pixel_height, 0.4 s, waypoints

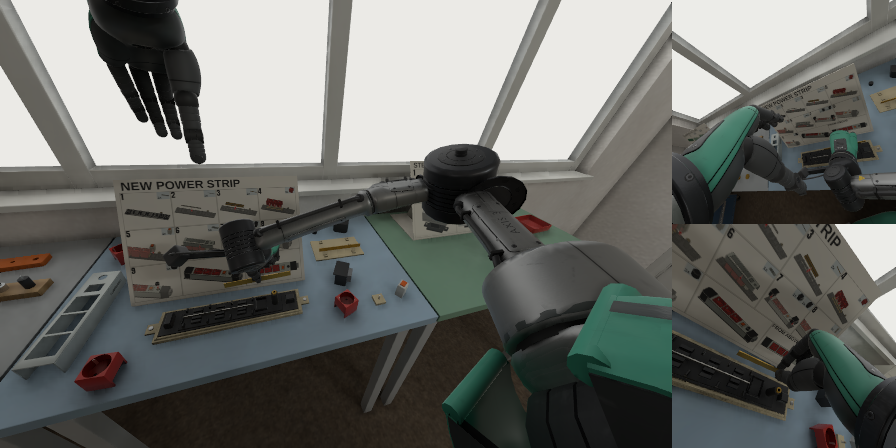R -147 405 368, 3 100 8, -20 -7 98, 0, tips 15 42 124, 16 54 126, 6 44 66, -10 41 60, -21 40 54. L -180 85 298, 0 100 0, 57 0 -82, 96, tips 15 12 123, 21 -106 124, 4 -106 125, -13 -107 122, -28 -104 102. Base. Camera 509, 5 55 83, 100 -9 0

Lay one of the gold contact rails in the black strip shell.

R216298074500500500500t501506498i501494498m500500500r500500500l501500500 L189139425500500500500 B500500500
